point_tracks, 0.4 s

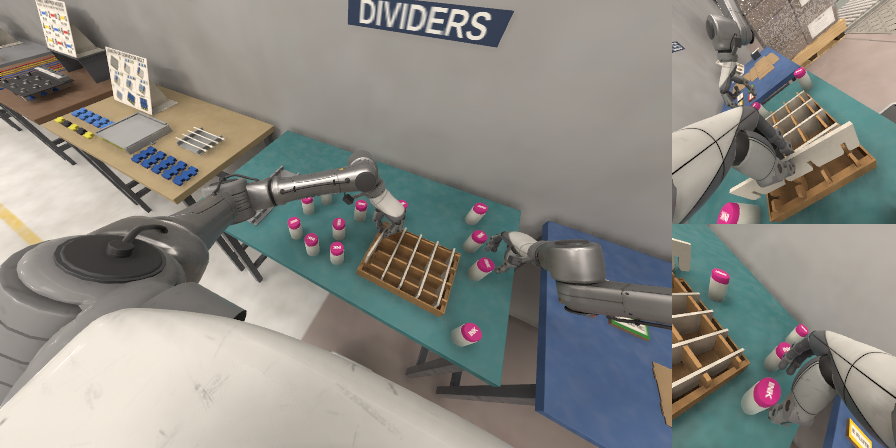R 483 105 681, 0 59 81, 18 -79 58, 55, tips 13 15 134, 26 86 135, 7 86 135, -11 44 71. L 157 23 721, 1 59 81, -87 -39 30, 1, tips 17 -40 134, 26 -57 136, 7 -59 135, -12 -47 60. Base. Camera 735, 0 -59 -81
0: (520.3, 236.0, 0.584)
1: (497.0, 268.8, 0.659)
2: (491.2, 246.9, 0.702)
3: (0.013, 0.015, 0.134)
4: (0.026, 0.086, 0.135)
5: (0.007, 0.086, 0.135)
6: (-0.011, 0.044, 0.071)
10: (390.9, 205.9, 0.624)
11: (380.6, 228.9, 0.724)
12: (386.7, 231.6, 0.718)
13: (0.017, -0.040, 0.134)
14: (0.026, -0.057, 0.136)
15: (0.007, -0.059, 0.135)
16: (-0.012, -0.047, 0.060)
base: (0.000, 0.000, 0.000)

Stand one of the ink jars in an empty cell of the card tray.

0: (513.4, 240.5, 0.602)
1: (491.9, 272.1, 0.676)
2: (486.3, 250.4, 0.720)
3: (0.012, 0.015, 0.134)
4: (0.026, 0.087, 0.135)
6: (-0.011, 0.043, 0.072)
10: (386.4, 207.5, 0.635)
11: (379.0, 231.4, 0.732)
12: (384.8, 233.5, 0.726)
13: (0.017, -0.055, 0.129)
14: (0.023, -0.048, 0.132)
15: (0.007, -0.053, 0.133)
